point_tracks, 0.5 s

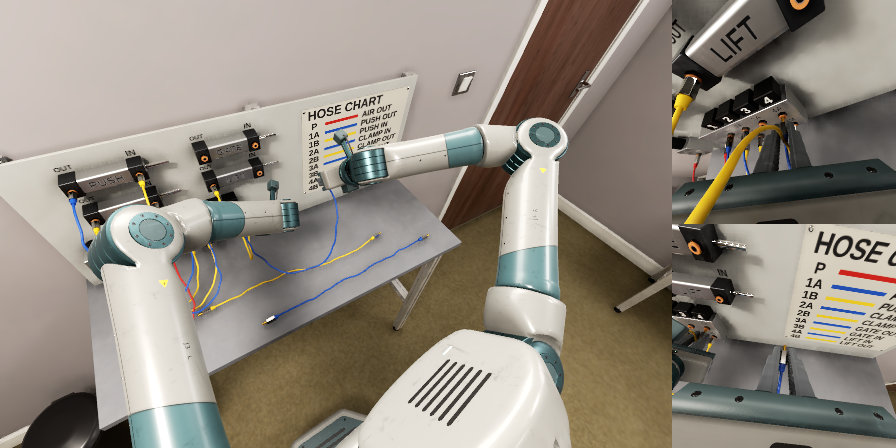R -32 -126 892, -40 -1 92, 86 -34 37, 14. L -292 -6 940, -65 5 76, 76 -5 65, 14. Base. Camera 868, 6 -65 -75
0: (341.5, 173.8, 0.782)
1: (318.7, 181.2, 0.886)
2: (329.2, 177.7, 0.899)
10: (257.0, 218.5, 0.849)
11: (244.4, 220.7, 0.951)
12: (233.5, 221.2, 0.929)
base: (0.000, 0.000, 0.000)

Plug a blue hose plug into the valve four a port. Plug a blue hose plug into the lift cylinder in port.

0: (341.4, 173.8, 0.782)
1: (320.9, 180.4, 0.889)
2: (327.0, 178.4, 0.896)
10: (255.2, 215.5, 0.855)
11: (240.6, 217.9, 0.953)
12: (234.3, 218.2, 0.940)
